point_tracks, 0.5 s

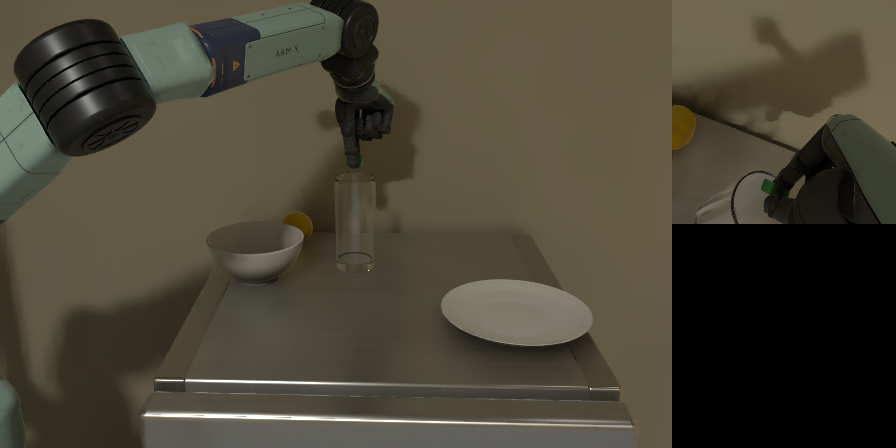R 30 -105 1105, 1 94 33, 31 -32 90, 0, tips 16 36 125, 17 51 126, 7 45 64, -10 42 58, -22 41 52. Camera 449, -1 -94 -33
0: (354.4, 77.5, 1.065)
1: (352.3, 156.9, 1.096)
2: (356.0, 153.9, 1.114)
3: (0.016, 0.036, 0.125)
4: (0.017, 0.051, 0.126)
5: (0.007, 0.045, 0.064)
6: (-0.010, 0.042, 0.058)
7: (-0.022, 0.041, 0.052)

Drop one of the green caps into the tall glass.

0: (355.0, 78.0, 1.065)
1: (353.2, 157.4, 1.096)
2: (356.8, 154.4, 1.114)
3: (0.017, 0.047, 0.121)
4: (0.017, 0.049, 0.124)
6: (-0.011, 0.042, 0.058)
7: (-0.021, 0.040, 0.052)
